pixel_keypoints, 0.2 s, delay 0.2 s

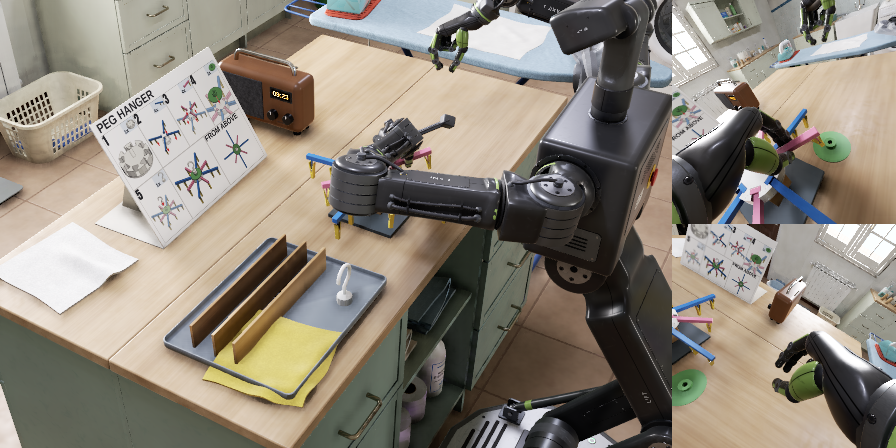R 264 -380 2079, -13 91 40, -92 -26 29, 15, tips 15 31 125, 24 62 125, 6 62 125, -10 41 66, -21 39 59. L 154 -143 1916, 22 55 81, 31 74 -59, 6, tips 16 -37 124, 23 -58 125, 8 -58 125, -10 -43 56, -22 -42 51. Base. Camera 1162, 0 -80 -60

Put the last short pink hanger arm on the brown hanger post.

R617188500616265499600260500t500500500i500500500m500500500r500500500l500500500 L560352501570408501567400499t503473488i498514494m497515492r500500500l500500500 B500500500
